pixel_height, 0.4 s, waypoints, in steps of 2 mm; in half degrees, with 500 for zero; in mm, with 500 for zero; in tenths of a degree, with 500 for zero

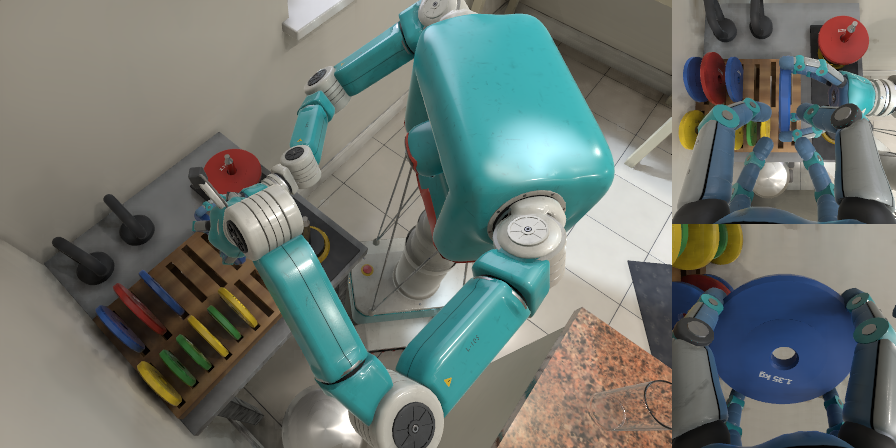R -201 692 341, -67 1 -74, -34 -89 30, 120, tips 0 -68 124, 67 0 124, 0 65 123, -65 0 124. L -166 589 302, -43 82 38, 3 -40 92, 35, tips 0 24 123, 24 0 123, 0 -24 123, -24 0 123. Base. Camera 1670, 2 88 47, 100 -2 0

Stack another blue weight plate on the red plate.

R218205486538498466485t499531502i455495500m496456498r547495497 L225228542500500500501t500500500i500500500m500500500r500500500 B500500500
